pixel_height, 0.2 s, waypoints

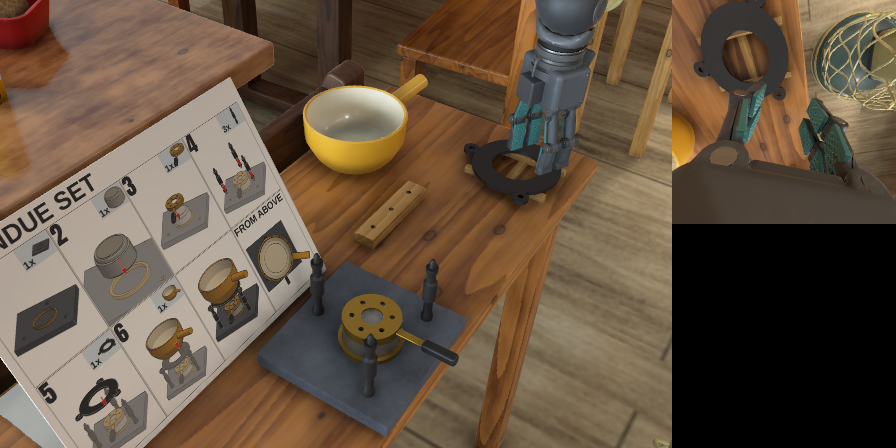R 297 658 909, 0 100 0, 43 0 -90, 56. Camera 770, 0 66 75, 100 0 0

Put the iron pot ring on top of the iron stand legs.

R543145105500482500500
